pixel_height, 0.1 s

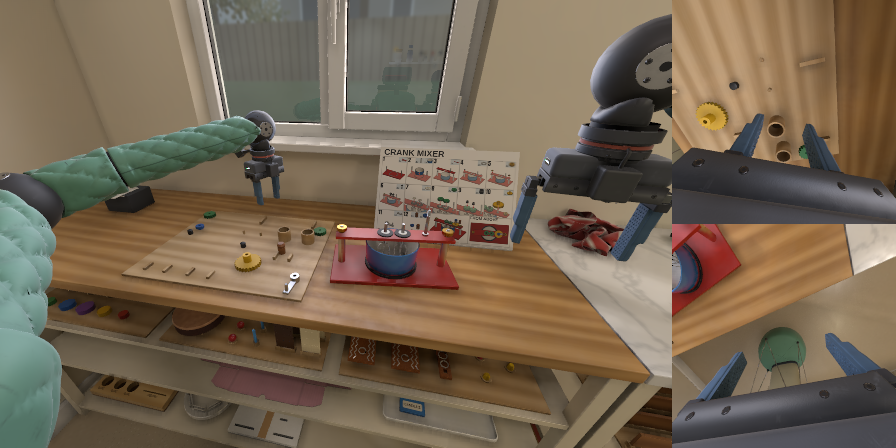R 322 198 314, 0 100 0, 93 0 -37, 110. L -212 322 770, 0 100 -1, 60 0 80, 55. Base. Camera 459, 0 48 88, 100 0 0

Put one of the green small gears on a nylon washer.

L254198123501500500500
